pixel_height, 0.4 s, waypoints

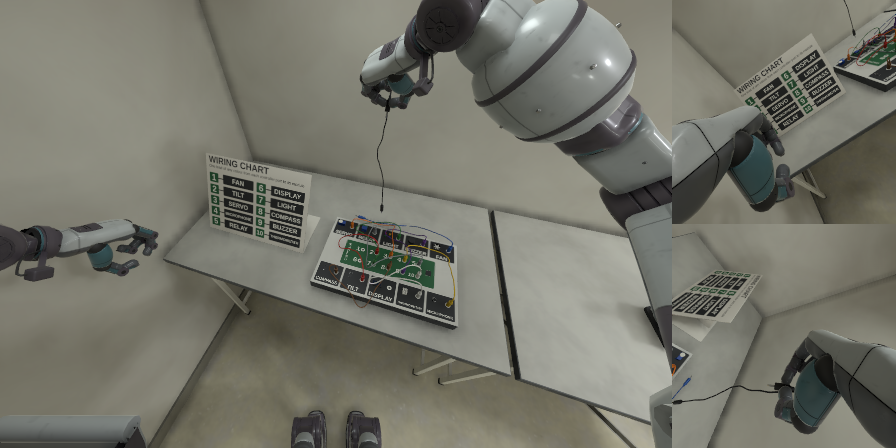R 128 240 576, 32 82 48, -84 1 55, 0, tips 24 43 134, 27 68 137, 9 56 78. L -506 512 297, 0 100 -1, -34 0 -94, 6, tips 24 -39 133, 27 -77 135, 9 -54 93. Base. Head 0 51. Camera 740, 0 78 63, 100 0 0

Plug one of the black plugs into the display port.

R387102501500500500501t501506497i501494497m500500500 L141259229500499500501t500501500i500499501m500500500 B500500500 E500499
